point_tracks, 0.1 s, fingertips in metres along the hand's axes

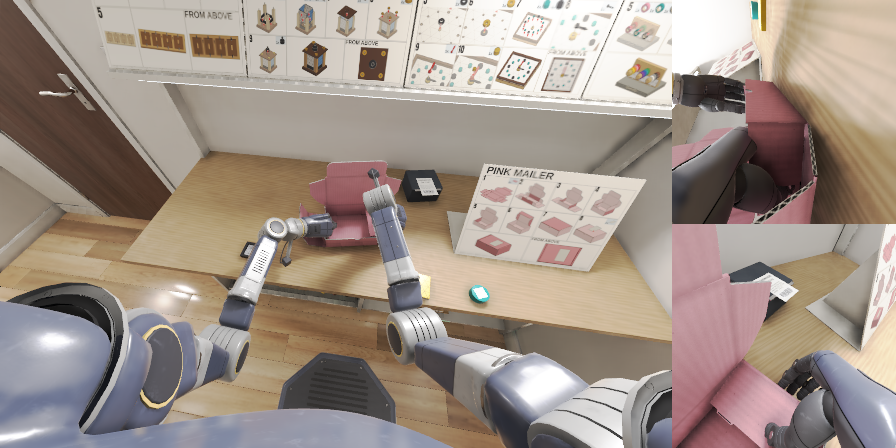R 161 -10 789, -25 35 90, 95 -10 30, 42, tips 15 17 124, 21 74 125, 4 75 126, -13 76 122, -27 77 110. L -36 1 830, 16 -24 96, -99 -10 13, 0, tips 16 -43 122, 23 -55 125, 6 -53 124, -11 -43 56, -22 -42 51. Base. Camera 1472, 0 -59 -80
0: (399.1, 205.5, 0.681)
1: (373.6, 220.9, 0.780)
2: (389.6, 219.1, 0.799)
3 thumb: (0.015, 0.017, 0.124)
4 index: (0.021, 0.074, 0.125)
5 middle: (0.004, 0.075, 0.126)
6 ring: (-0.013, 0.076, 0.122)
7 little: (-0.027, 0.077, 0.110)
10: (317.5, 232.5, 0.715)
11: (322.4, 222.9, 0.831)
12: (327.8, 223.4, 0.829)
13 thumb: (0.016, -0.043, 0.122)
14 index: (0.023, -0.055, 0.125)
15 middle: (0.006, -0.053, 0.124)
16 ring: (-0.011, -0.043, 0.056)
17 little: (-0.022, -0.042, 0.051)
base: (0.000, 0.000, 0.000)

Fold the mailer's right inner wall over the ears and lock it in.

0: (398.8, 206.2, 0.685)
1: (374.0, 221.6, 0.785)
2: (389.3, 219.8, 0.802)
3 thumb: (0.015, 0.020, 0.124)
10: (318.3, 236.0, 0.722)
11: (323.2, 224.8, 0.838)
12: (328.5, 225.5, 0.835)
13 thumb: (0.021, -0.079, 0.100)
14 index: (0.019, -0.033, 0.115)
15 middle: (0.005, -0.036, 0.113)
16 ring: (-0.011, -0.043, 0.055)
17 little: (-0.021, -0.041, 0.051)
